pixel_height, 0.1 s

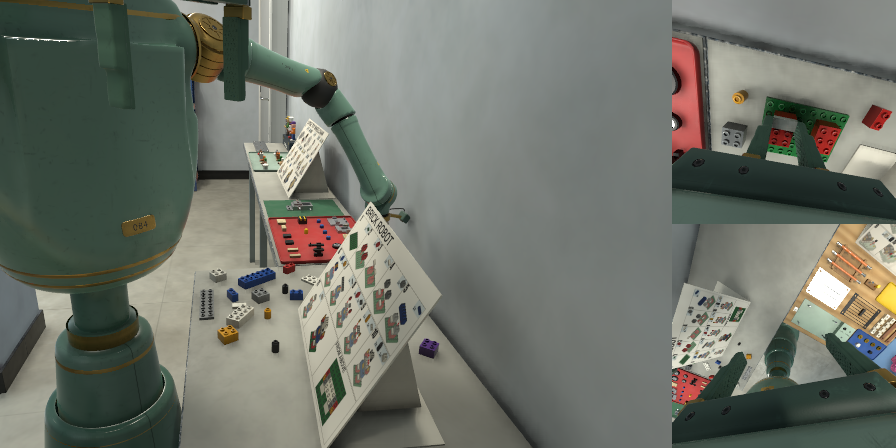R -130 39 429, 0 100 0, -56 0 -83, 110. L 124 528 1136, 0 100 0, 21 0 -98, 31. Base. Camera 567, 2 34 94, 100 -6 0

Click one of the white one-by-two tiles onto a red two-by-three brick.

R185089528500500500500 L371268035500500500489 B500500500
